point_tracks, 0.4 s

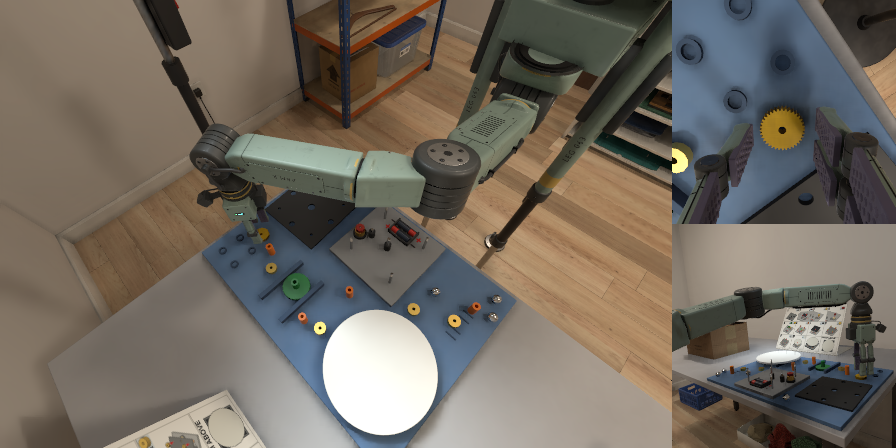R -185 8 727, 5 52 85, -9 -85 53, 46. Base. Camera 666, -4 -52 -85
0: (240.4, 195.8, 0.625)
1: (255.5, 238.7, 0.709)
2: (256.8, 214.7, 0.744)
base: (0.000, 0.000, 0.000)

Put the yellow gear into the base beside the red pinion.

0: (241.5, 196.9, 0.629)
1: (255.9, 239.5, 0.713)
2: (257.3, 215.6, 0.748)
